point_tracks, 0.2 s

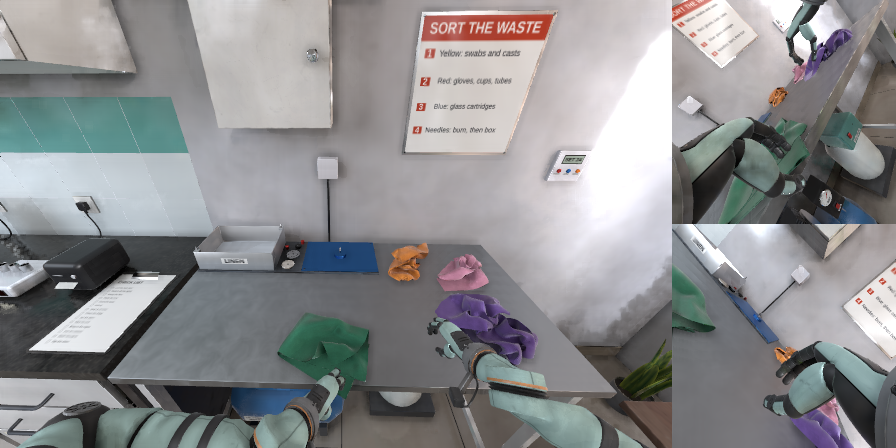R 246 287 551, -7 57 82, -16 -81 56, 26, tips 13 20 105, 18 59 105, 3 59 105. L -5 379 489, 17 68 72, -46 70 -55, 34, tips 13 -16 104, 18 -63 105, 4 -62 105. Base. Head 2 27. Camera 600, 0 -87 -50
0: (460.9, 330.7, 0.453)
1: (438.9, 350.2, 0.538)
2: (431.3, 329.4, 0.564)
3: (0.013, 0.020, 0.105)
4: (0.018, 0.059, 0.105)
5: (0.003, 0.059, 0.105)
10: (321.1, 388.4, 0.403)
11: (326.8, 410.9, 0.474)
12: (338.3, 383.1, 0.504)
13: (0.013, -0.016, 0.104)
14: (0.018, -0.063, 0.105)
15: (0.004, -0.062, 0.105)
base: (0.000, 0.000, 0.000)
head: (0.026, 0.473)

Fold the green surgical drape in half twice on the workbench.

0: (460.8, 330.7, 0.453)
1: (438.9, 350.2, 0.538)
2: (431.2, 329.3, 0.564)
3: (0.013, 0.019, 0.104)
10: (316.9, 400.9, 0.396)
11: (327.4, 412.3, 0.478)
12: (338.2, 385.3, 0.501)
13: (0.013, -0.017, 0.104)
14: (0.018, -0.061, 0.105)
15: (0.004, -0.061, 0.105)
